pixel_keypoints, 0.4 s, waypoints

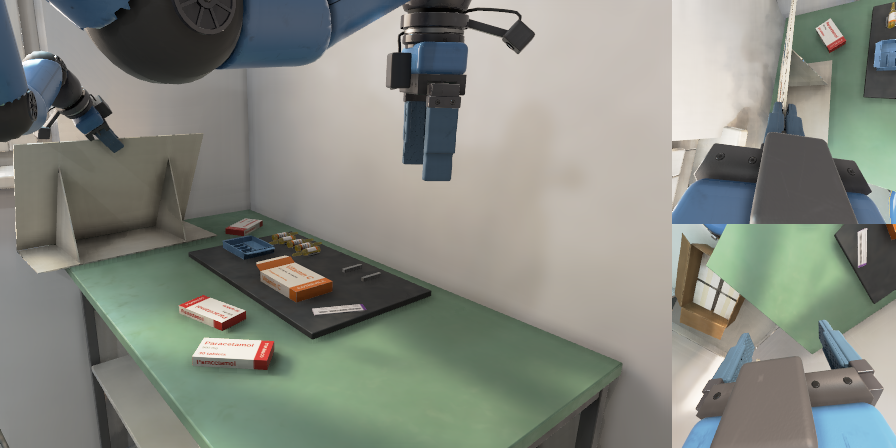R 100 -71 564, -2 96 28, -7 -28 96, 94. L -504 -183 1145, 22 47 85, 55 66 -51, 7. Base. Camera 405, 2 -96 -28

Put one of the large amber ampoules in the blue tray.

R595236501 L245327502282388497276373504 B500500500
